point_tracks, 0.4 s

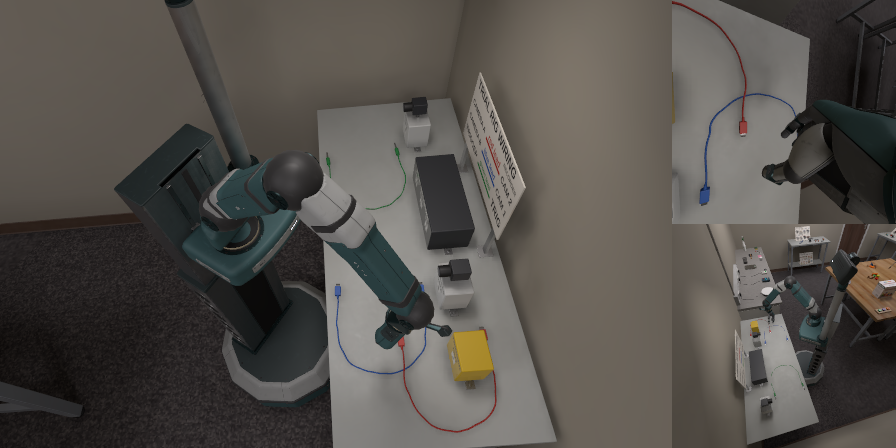R 147 251 1032, 24 -7 97, -61 77 21, 33, tips 15 13 125, 16 80 125, 6 43 74. Base. Camera 2024, -6 -54 -84
0: (388.1, 339.5, 0.916)
1: (400.2, 315.3, 1.026)
2: (386.7, 330.5, 1.037)
3: (0.015, 0.013, 0.125)
4: (0.016, 0.080, 0.125)
5: (0.006, 0.043, 0.074)
base: (0.000, 0.000, 0.000)

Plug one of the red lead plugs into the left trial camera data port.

0: (398.9, 339.6, 0.968)
1: (409.7, 330.0, 1.081)
2: (389.8, 334.1, 1.089)
5: (0.006, 0.043, 0.075)
